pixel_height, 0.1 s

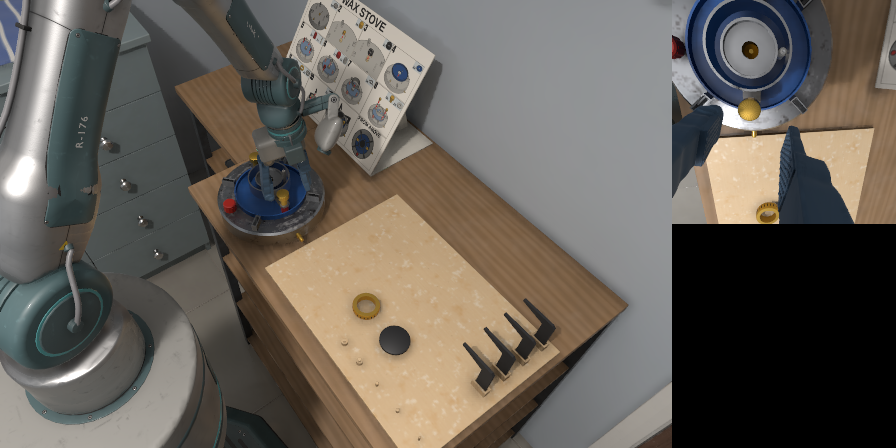R -70 759 704, 14 99 4, 94 -15 31, 60. Camera 893, 0 78 62, 100 1 0

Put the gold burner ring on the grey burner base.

R316197130500499499500
